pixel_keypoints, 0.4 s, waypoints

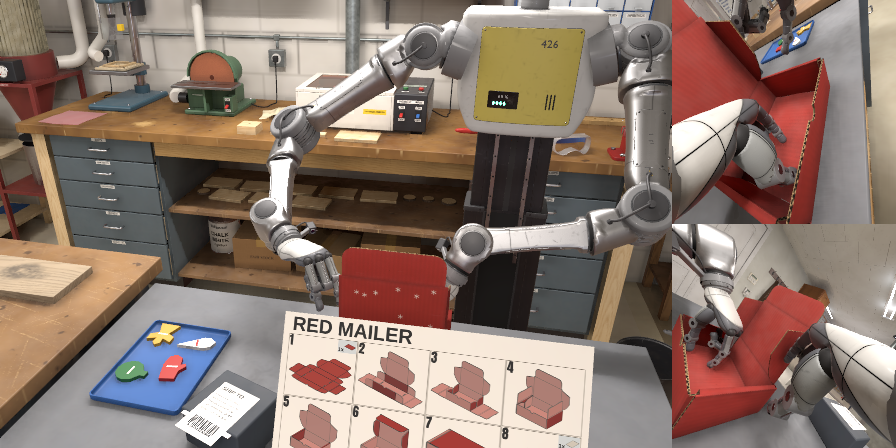R -12 151 1098, 34 94 -9, 45 -24 -86, 44, tips 12 8 134, 15 90 136, 7 47 80, -11 43 72. L 162 235 1145, 0 90 44, 90 -19 40, 27, tips 14 -20 135, 16 -80 136, 7 -47 80, -11 -44 71. Base. Camera 1568, -1 -90 -43

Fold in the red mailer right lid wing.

R499530497505621494514618483t500500500i503507499m500500500r500500500 L581601504588669505566680502t499503500i499489501m500500501r500500500 B500500500
